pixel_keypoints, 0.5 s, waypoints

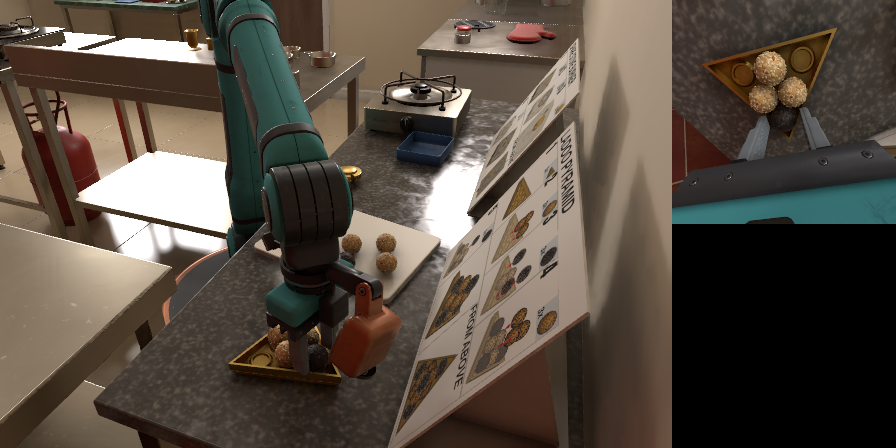R -27 166 665, 2 85 53, 63 -42 65, 44. Camera 528, -2 -85 -53

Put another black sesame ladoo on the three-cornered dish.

R472543465
